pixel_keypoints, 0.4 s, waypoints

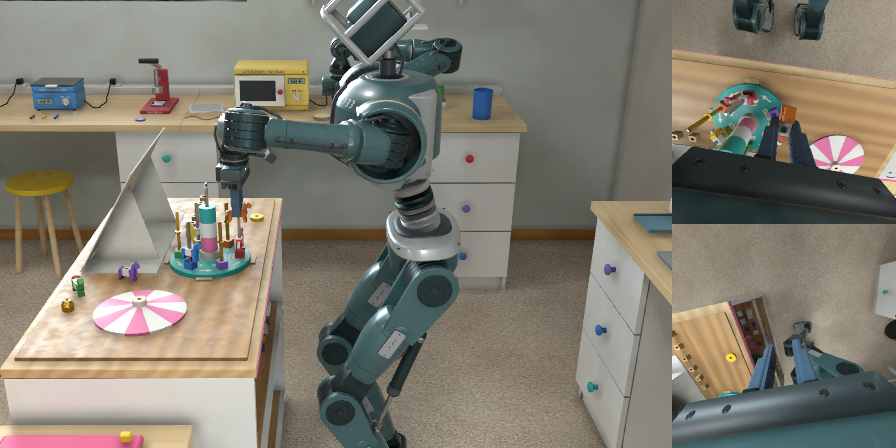R 14 -314 2380, 0 93 37, 100 -1 3, 24. L -239 -33 1936, 0 92 38, -9 38 -92, 15. Base. Camera 887, 0 -93 -38

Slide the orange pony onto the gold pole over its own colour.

R504281500 L397399512400471514398466509
